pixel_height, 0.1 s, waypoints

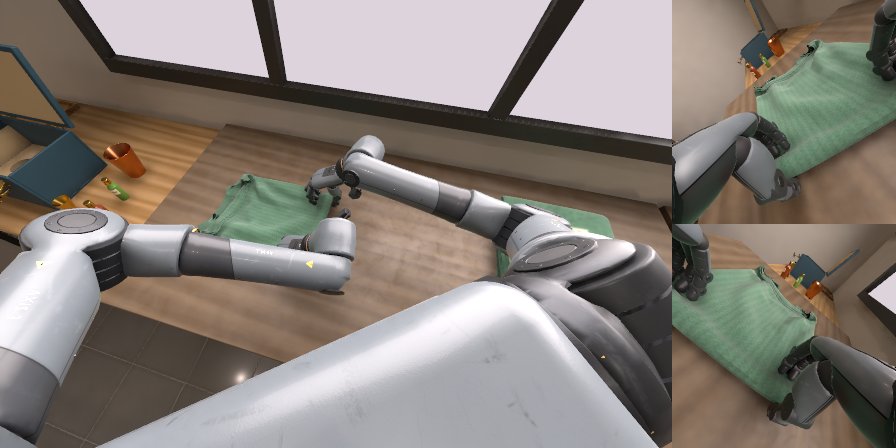R -35 591 454, -1 100 1, -96 -1 26, 43, tips 17 17 124, 26 76 125, 6 77 124, -15 77 121. L -98 591 261, -1 100 0, 96 1 -26, 43, tips 17 -17 123, 26 -76 125, 6 -77 124, -15 -77 121. Base. Head -22 58. Camera 614, 0 85 53, 100 0 0

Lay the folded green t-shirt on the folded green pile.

R324201018499499499495t500505500i500496500m500496501r500495500 L298259018500500499495t500495500i500505500m500504501r500505500 B500500500 E502500
